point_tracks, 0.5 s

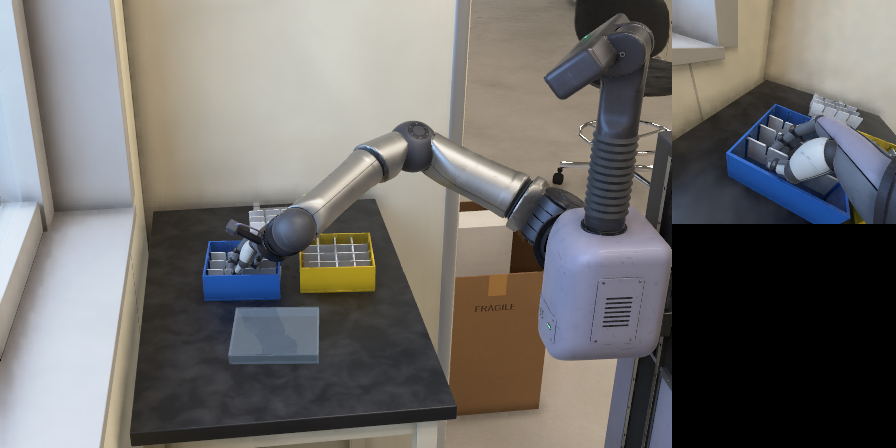R -179 83 1651, -57 72 39, -2 -48 88, 10, tips 12 28 105, 19 50 105, 7 51 105, -8 35 51. Base. Camera 845, 0 -90 -44
0: (270.2, 221.1, 1.605)
1: (232.0, 275.1, 1.638)
2: (233.3, 266.1, 1.664)
3: (0.012, 0.028, 0.105)
4: (0.019, 0.050, 0.105)
5: (0.007, 0.051, 0.105)
6: (-0.008, 0.035, 0.051)
base: (0.000, 0.000, 0.000)

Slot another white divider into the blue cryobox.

0: (273.5, 203.3, 1.591)
1: (234.9, 258.5, 1.624)
2: (236.1, 249.6, 1.651)
3: (0.012, 0.027, 0.104)
4: (0.020, 0.051, 0.105)
5: (0.005, 0.050, 0.106)
6: (-0.008, 0.034, 0.055)
